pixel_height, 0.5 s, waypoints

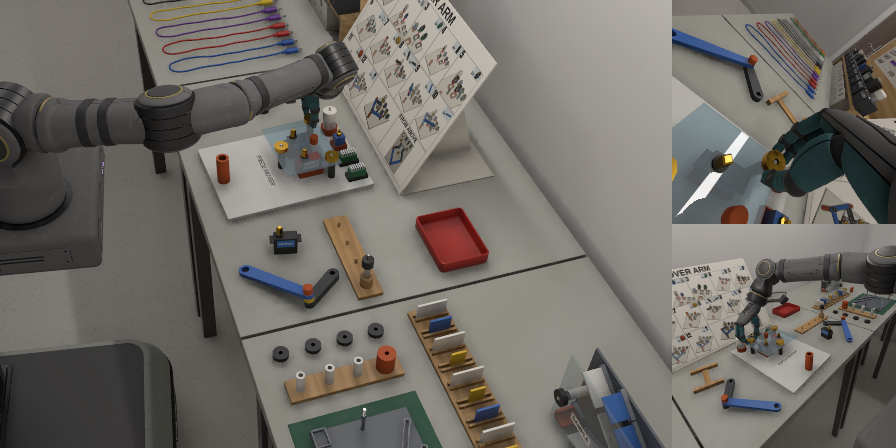R -7 1069 1356, 0 100 0, -24 0 97, 18, tips 13 22 104, 18 53 105, 4 51 105. Camera 1134, 3 71 71, 100 -4 0

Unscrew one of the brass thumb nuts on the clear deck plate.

R311112074500545500507t500496500i500504500m500504500
